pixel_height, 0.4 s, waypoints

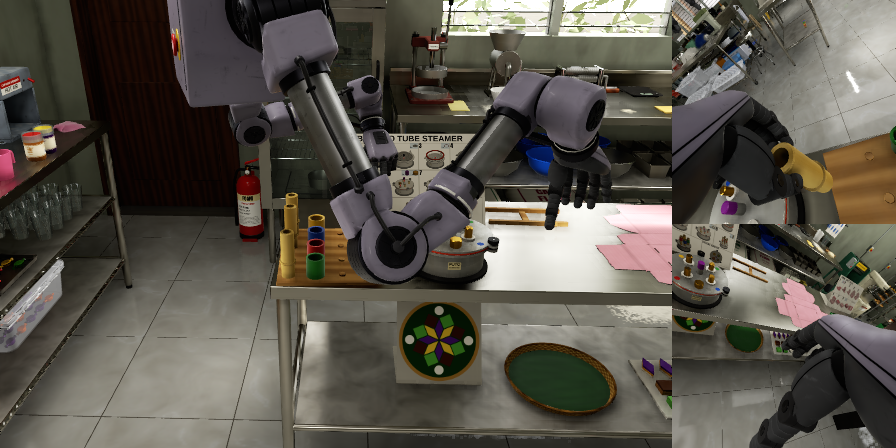R 375 392 888, 0 100 0, 60 0 80, 96, tips 15 -12 123, 26 105 124, 5 106 125, -16 106 122, -40 102 103. L 100 557 1429, 0 100 0, -28 0 96, 30, tips 15 -23 124, 22 -68 125, 5 -68 125, -12 -42 58, -28 -39 53. Base. Camera 806, 0 43 90, 100 0 0

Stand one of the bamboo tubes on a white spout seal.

R561210414500501500500t500500500i500500500r500500500 L412174279500472500484t501489498i500506499m500505499r500499498l500499498 B500500500
